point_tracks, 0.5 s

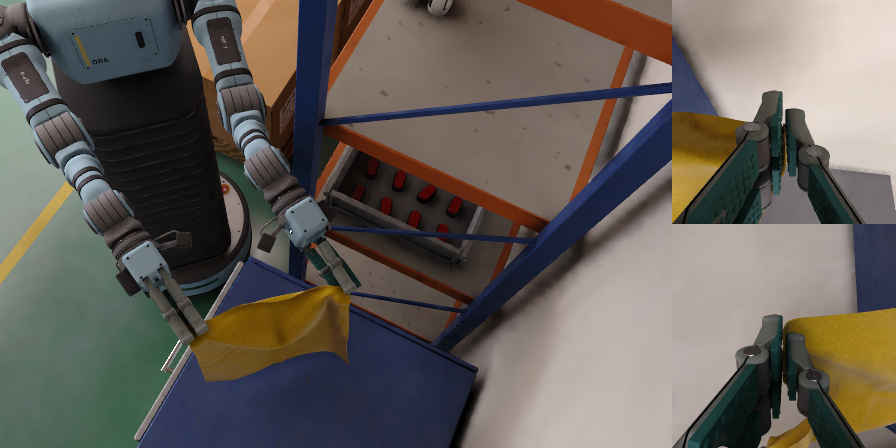R -224 164 952, 60 78 -14, -17 30 94, 2. L 16 97 990, 56 82 -12, 18 -27 -95, 2. Camera 2367, 8 -41 -91
0: (146.9, 267.1, 0.968)
1: (189.9, 327.6, 0.941)
2: (190.7, 329.5, 0.962)
10: (303.3, 222.3, 1.005)
11: (346.0, 281.9, 0.980)
12: (343.3, 284.3, 1.001)

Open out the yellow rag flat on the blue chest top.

0: (146.7, 267.0, 0.968)
1: (189.9, 327.6, 0.942)
2: (190.5, 329.4, 0.961)
10: (302.7, 221.9, 1.005)
11: (345.3, 281.7, 0.980)
12: (342.8, 283.8, 0.999)
